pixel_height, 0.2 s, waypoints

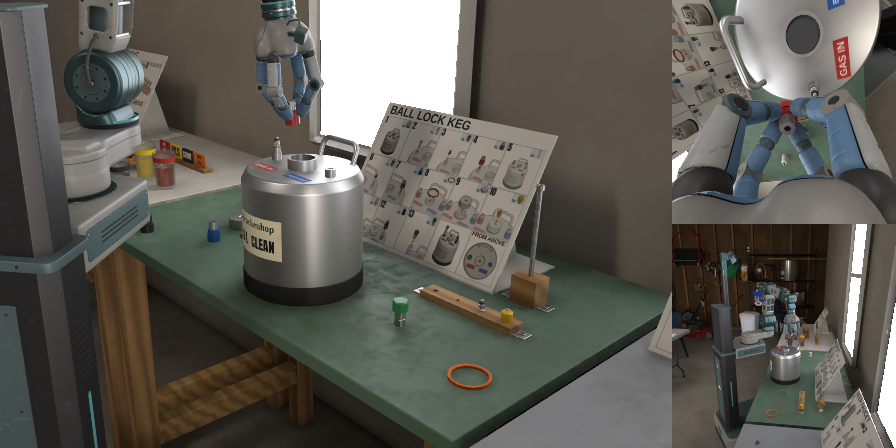R -77 252 1314, 12 99 1, -92 11 37, 16, tips 0 -17 157, 23 0 157, 0 18 157, -13 0 156. Base. Camera 554, 0 34 94, 100 -1 0

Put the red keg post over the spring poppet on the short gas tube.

R288109303499502513485t500514493i478500488m500479488r517500490 B500500500
